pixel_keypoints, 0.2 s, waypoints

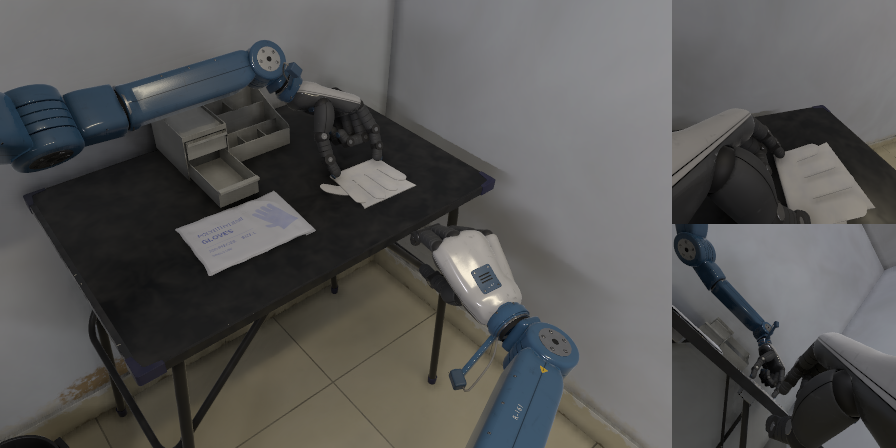R 153 56 992, -32 -13 94, -32 -92 -23, 20, tips 21 37 177, 22 95 178, 9 62 105, -15 57 94, -31 56 85. L 42 -136 1197, 33 93 16, -81 37 -46, 60, tips 22 -11 177, 22 -122 178, 9 -62 106, -14 -57 94, -31 -55 85. Camera 683, 2 -77 -64

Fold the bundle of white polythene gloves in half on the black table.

R620566500588563501582528500t501500500i500501500m500500500r500500500l500500500 L500325501502415500534396502t500500500i500500500m500500500r499500500l500500499
